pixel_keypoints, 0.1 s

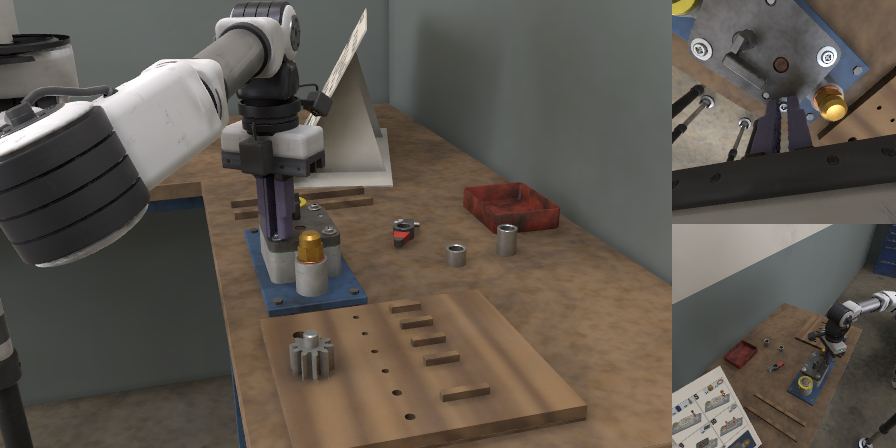R -69 3 843, 4 93 36, 90 13 -42, 9. Base. Camera 383, -3 -93 -36

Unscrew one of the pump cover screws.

R434357500433504493450504508 B500500500
